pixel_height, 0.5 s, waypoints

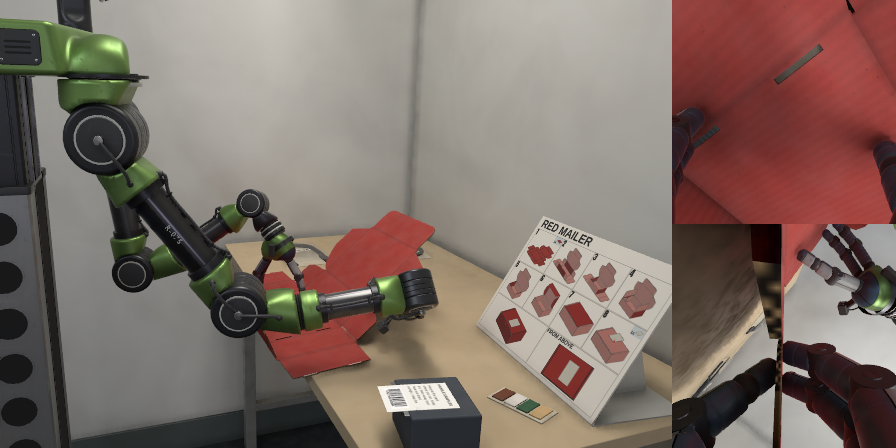R 94 472 1265, -53 15 83, -65 -70 -29, 0, tips 0 -10 144, 12 6 146, -12 3 146. L -138 523 1400, 0 100 -1, 93 -1 -36, 121, tips 0 71 147, 12 -62 151, -12 -70 148. Base. Camera 553, 0 24 97, 100 -2 0

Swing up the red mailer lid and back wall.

R371292079500500500500t500512495i500491496m500488494 L263276030512468498506t500503499i500489496m500497499 B500500500
